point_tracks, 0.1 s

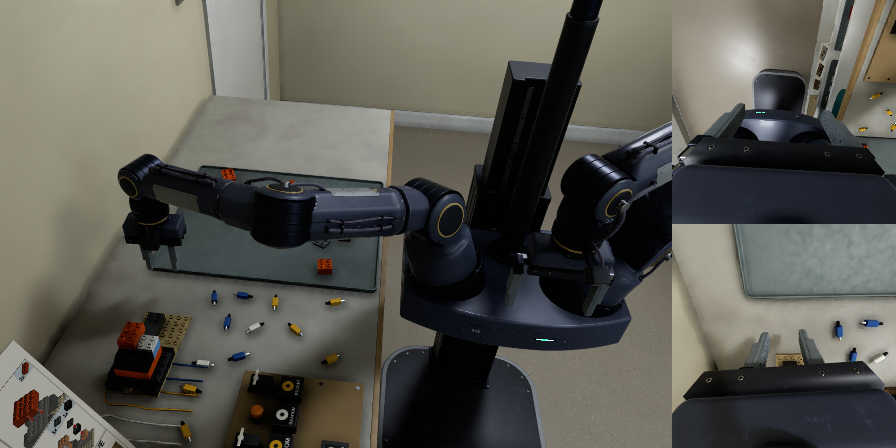R -366 84 1180, -3 77 64, 100 5 0, 42. L 335 123 878, -4 77 64, -99 -11 7, 110. Base. Camera 906, 4 -77 -64
0: (152.0, 218.8, 1.104)
1: (147.5, 261.9, 1.181)
2: (176.5, 263.3, 1.180)
10: (571.7, 244.3, 0.801)
11: (506.3, 296.2, 0.882)
12: (590.6, 305.9, 0.873)
base: (0.000, 0.000, 0.000)

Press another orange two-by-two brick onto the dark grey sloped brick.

0: (159.2, 202.2, 1.145)
1: (154.2, 245.9, 1.219)
2: (182.8, 245.3, 1.224)
10: (571.6, 244.6, 0.801)
11: (506.2, 296.6, 0.882)
12: (590.5, 306.3, 0.873)
